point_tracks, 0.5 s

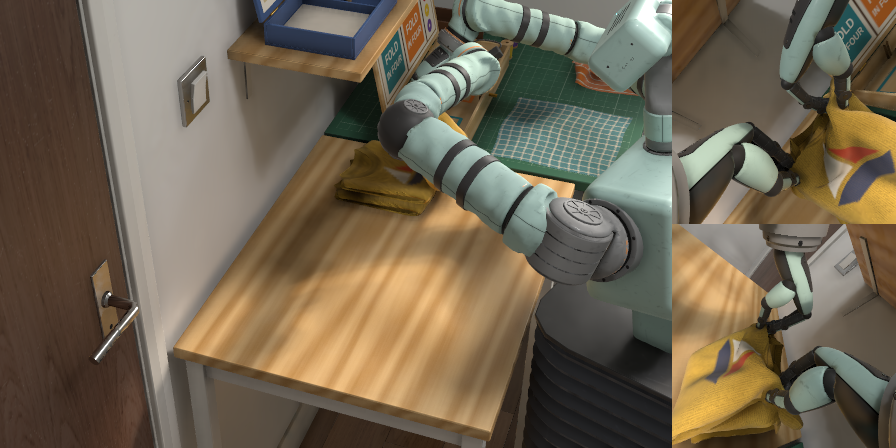R 176 -233 2093, -6 77 64, -87 27 -41, 2, tips 18 32 105, 17 48 105, 4 45 105. L 148 -173 2016, -7 77 63, 88 34 -33, 0, tips 11 -28 104, 17 -39 104, 2 -38 105. Base. Camera 1268, -1 -79 -61
0: (432.6, 49.7, 2.016)
1: (430.0, 102.0, 2.097)
2: (420.5, 104.6, 2.088)
3: (0.018, 0.032, 0.105)
4: (0.017, 0.048, 0.105)
5: (0.004, 0.045, 0.105)
10: (421.2, 75.7, 1.941)
11: (418.6, 132.3, 2.013)
12: (409.0, 129.0, 2.020)
13: (0.011, -0.028, 0.104)
14: (0.017, -0.039, 0.104)
15: (0.002, -0.038, 0.105)
base: (0.000, 0.000, 0.000)

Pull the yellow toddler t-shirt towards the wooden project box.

0: (455.2, 31.3, 1.976)
1: (448.0, 84.8, 2.059)
2: (439.3, 86.8, 2.050)
3: (0.016, 0.055, 0.094)
4: (0.017, 0.034, 0.100)
5: (0.004, 0.040, 0.102)
10: (444.3, 57.2, 1.902)
11: (437.8, 114.8, 1.976)
12: (428.0, 111.0, 1.982)
13: (0.015, -0.052, 0.095)
14: (0.016, -0.025, 0.097)
15: (0.004, -0.032, 0.101)
